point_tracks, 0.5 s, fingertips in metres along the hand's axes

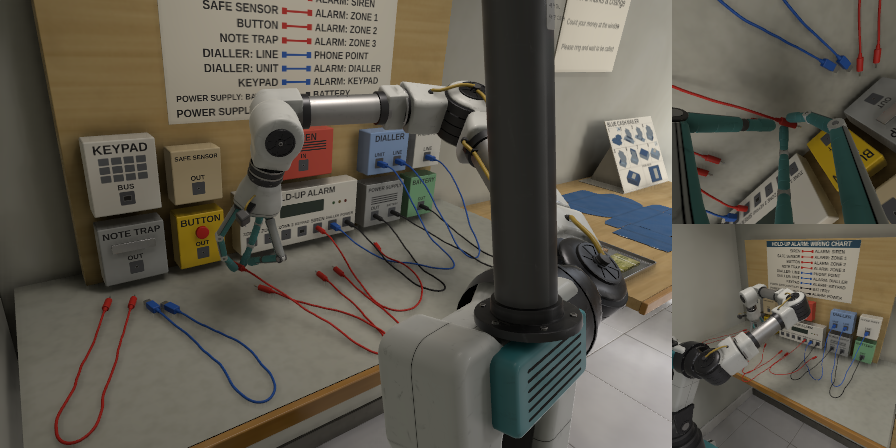R -182 80 883, -31 77 56, -71 -57 41, 15, tips 0 -19 167, 10 5 200, -10 5 201. Base. Camera 495, 5 -92 -39
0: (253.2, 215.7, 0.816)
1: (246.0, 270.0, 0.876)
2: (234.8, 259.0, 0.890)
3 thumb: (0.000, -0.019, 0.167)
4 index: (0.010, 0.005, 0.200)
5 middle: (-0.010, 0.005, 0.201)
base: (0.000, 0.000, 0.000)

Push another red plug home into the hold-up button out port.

0: (216.3, 214.9, 0.864)
1: (213.5, 262.8, 0.933)
2: (210.0, 256.1, 0.944)
4 index: (-0.003, 0.003, 0.196)
5 middle: (0.004, 0.004, 0.197)
